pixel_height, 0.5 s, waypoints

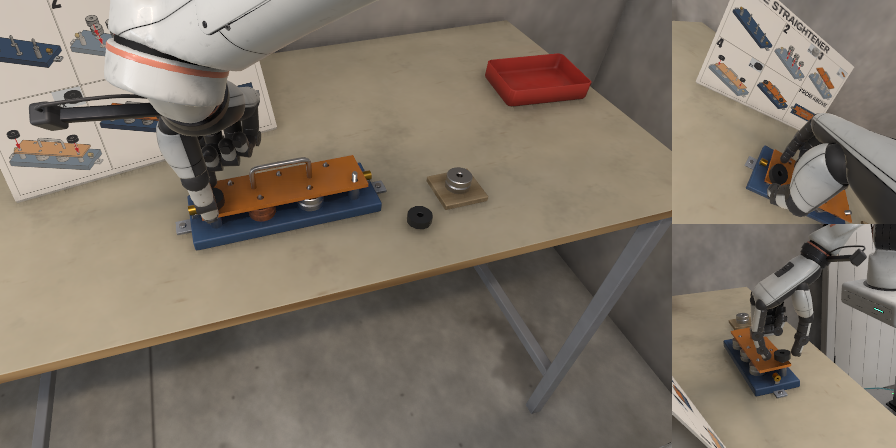R -167 429 475, 0 100 0, -18 0 98, 24, tips 22 35 177, 21 99 178, 9 62 105, -14 57 94, -30 55 85. Camera 507, 0 72 70, 100 0 0

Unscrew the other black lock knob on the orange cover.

R208191078500569500499t500500500i500499500m500500501r500501500l500501500
